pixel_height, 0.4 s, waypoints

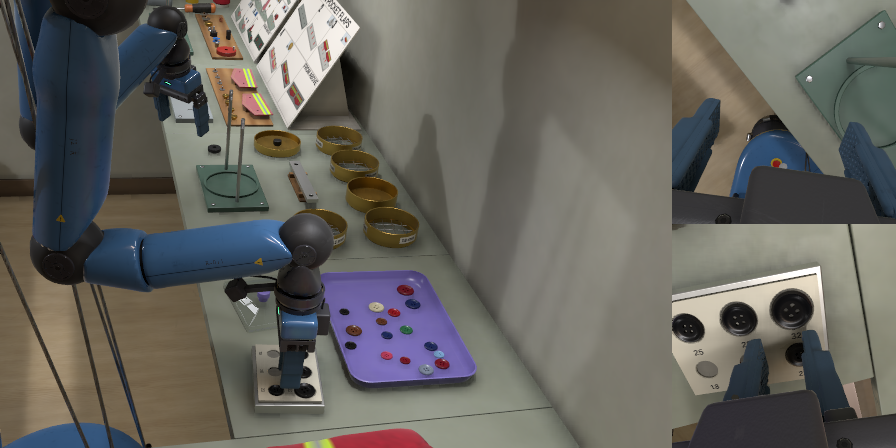R 32 819 986, 0 100 0, 12 0 -99, 29. L -229 748 1670, 14 97 22, 85 0 -53, 94. Base. Camera 870, 6 50 87, 99 -12 0

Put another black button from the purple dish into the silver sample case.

R354326049500500500497 L183120121 B500500500
